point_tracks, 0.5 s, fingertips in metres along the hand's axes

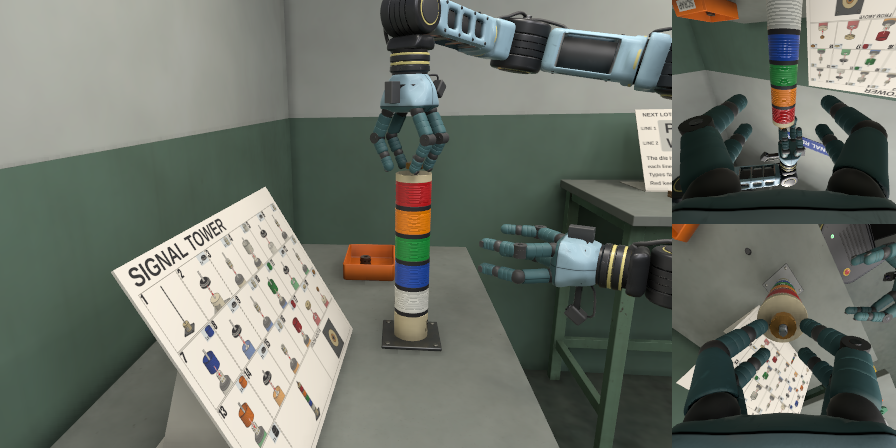R 114 -97 747, 2 97 25, 72 16 -67, 32, tips 18 -24 131, 19 24 131, -19 24 131, -19 -24 131. L 245 37 709, -81 -13 57, -59 22 -78, 76, tips 19 46 131, 19 -46 131, -19 -46 131, -19 46 131. Base. Camera 407, -2 -97 -25
0: (408.5, 82.5, 0.717)
1: (394.1, 160.5, 0.765)
2: (421.2, 162.8, 0.730)
3 thumb: (0.018, -0.024, 0.131)
4 index: (0.019, 0.024, 0.131)
5 middle: (-0.019, 0.024, 0.131)
6 ring: (-0.019, -0.024, 0.131)
10: (587.8, 261.8, 0.640)
11: (487.9, 256.0, 0.671)
12: (508.1, 239.6, 0.746)
13 thumb: (0.019, 0.046, 0.131)
14 index: (0.019, -0.046, 0.131)
15 middle: (-0.019, -0.046, 0.131)
16 ring: (-0.019, 0.046, 0.131)
base: (0.000, 0.000, 0.000)

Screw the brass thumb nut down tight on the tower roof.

0: (423.5, 81.8, 0.715)
1: (411.3, 162.4, 0.734)
2: (431.8, 160.0, 0.756)
3 thumb: (0.018, -0.020, 0.131)
4 index: (0.019, 0.019, 0.131)
5 middle: (-0.019, 0.019, 0.131)
6 ring: (-0.019, -0.020, 0.131)
10: (587.7, 261.8, 0.640)
11: (487.8, 255.9, 0.671)
12: (508.0, 239.4, 0.746)
13 thumb: (0.019, 0.047, 0.131)
